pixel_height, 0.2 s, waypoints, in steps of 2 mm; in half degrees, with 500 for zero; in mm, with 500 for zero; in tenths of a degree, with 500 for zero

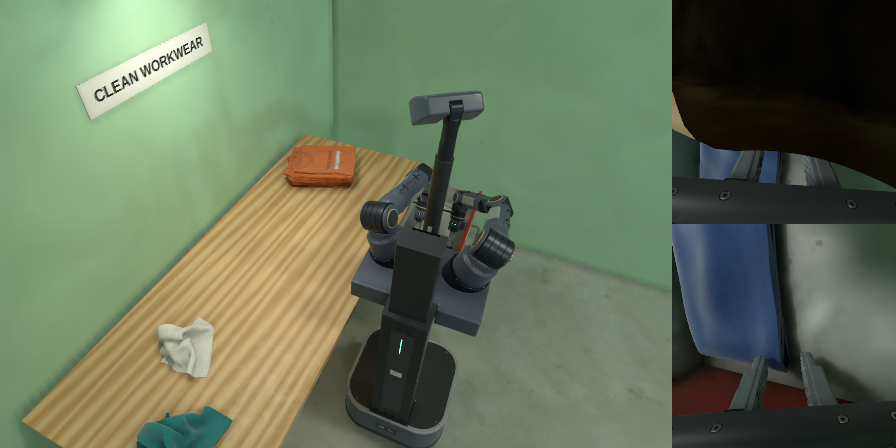R 540 1496 1485, -20 88 -42, 37 47 80, 32. L 388 1495 1557, -19 88 -43, 37 47 80, 34. Base. Camera 2184, 0 68 73, 100 1 0

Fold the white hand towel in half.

R450238353502500500505 L416227354502500500500
